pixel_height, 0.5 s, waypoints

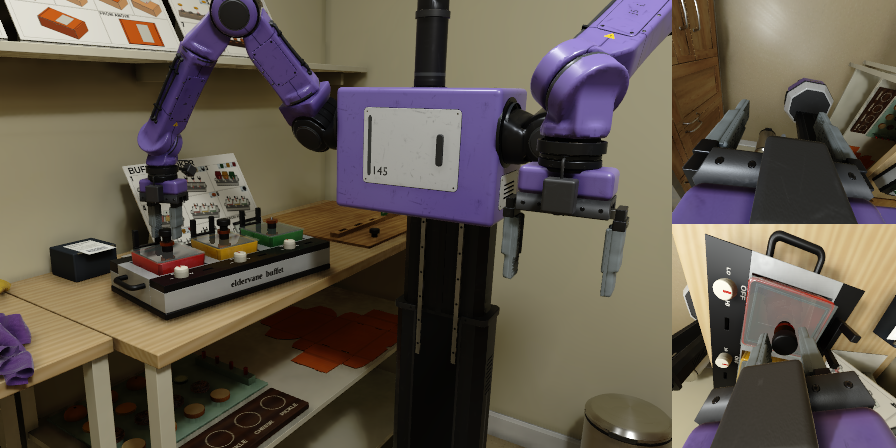R -383 320 1216, 0 100 0, -96 0 28, 41. L 253 201 595, 0 100 0, -84 0 55, 94. Base. Camera 472, 0 24 97, 100 -1 0

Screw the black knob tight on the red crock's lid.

R166232153500367500500 L556273271 B500500500
